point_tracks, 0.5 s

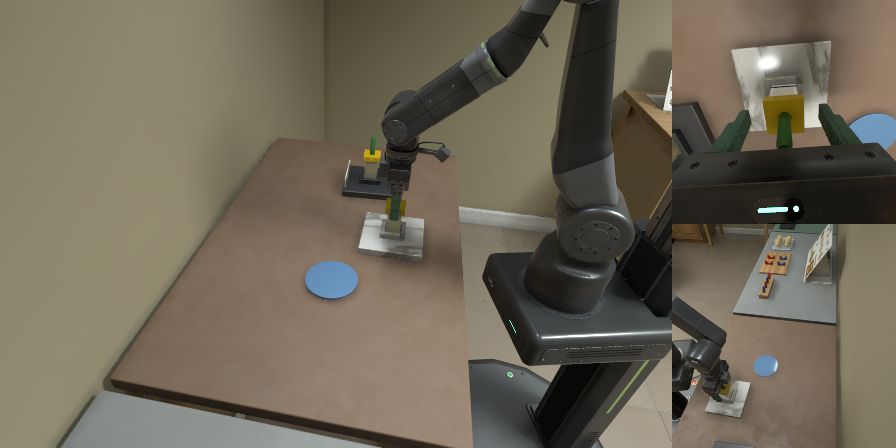R 141 -47 989, -1 80 60, -18 59 -78, 83. Camera 663, 1 -80 -60
0: (400.2, 157.3, 0.916)
1: (396.5, 191.2, 1.029)
2: (393.3, 215.6, 0.948)

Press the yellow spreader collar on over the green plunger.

0: (402.7, 140.5, 0.892)
1: (398.4, 176.2, 1.009)
2: (394.9, 202.2, 0.920)
